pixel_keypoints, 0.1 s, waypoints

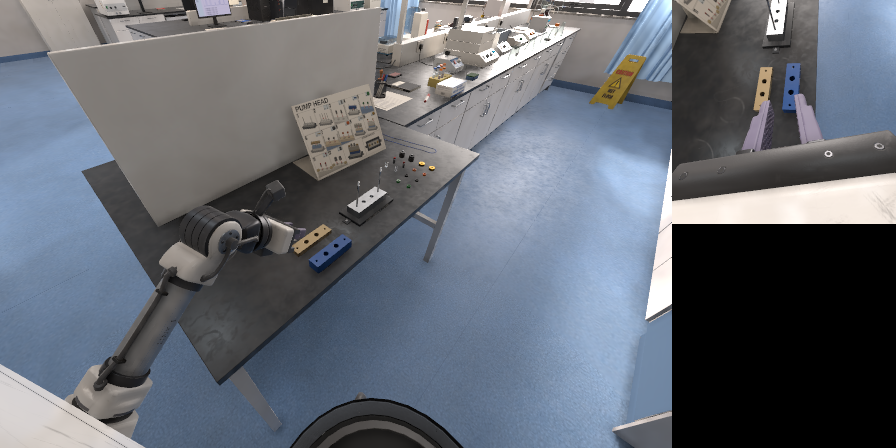R -93 13 597, 39 0 92, 87 34 -36, 26. Base. Head 20 44. Camera 659, 0 -72 -69

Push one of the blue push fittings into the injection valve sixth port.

R423509500 B517475514 E498500
